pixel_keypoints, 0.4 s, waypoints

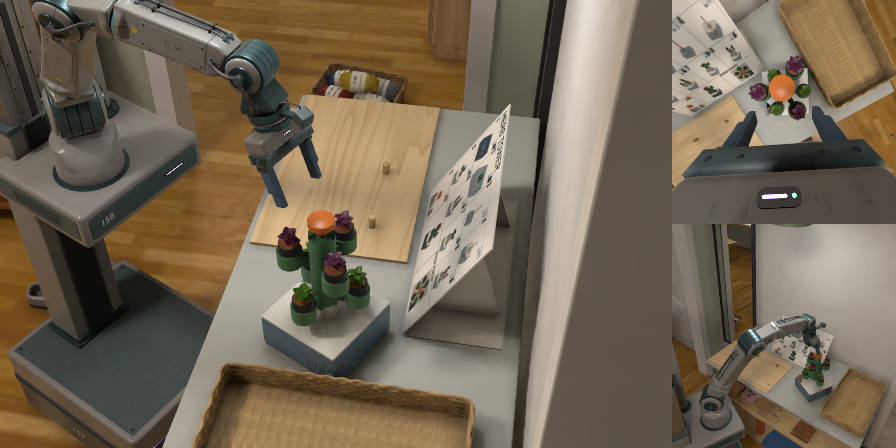R -65 -65 1568, 30 81 51, -61 57 -55, 80. Camera 1399, -3 -72 -69

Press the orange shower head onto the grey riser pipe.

R414320505457389506420436506
